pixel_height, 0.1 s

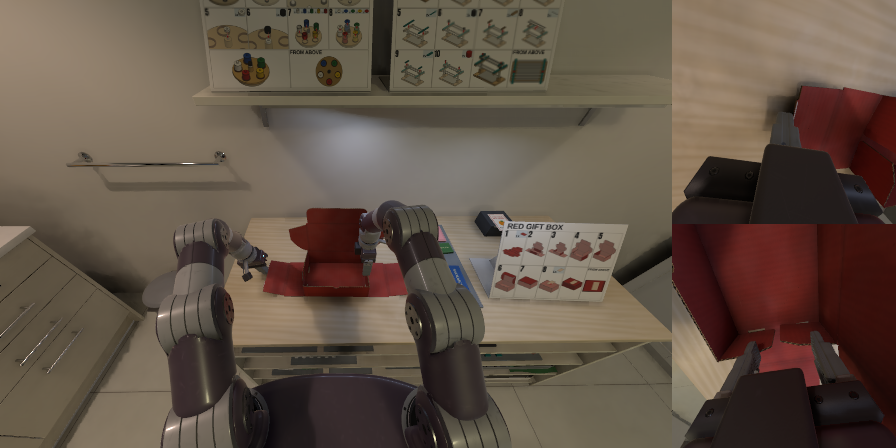R 115 713 520, 1 100 1, -1 -1 100, 69. L -290 773 533, 22 96 18, 97 -23 0, 0. Base. Camera 801, 0 69 72, 100 0 0

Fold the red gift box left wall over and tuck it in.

R364265077499500501501 L266266048500501485500 B500500500
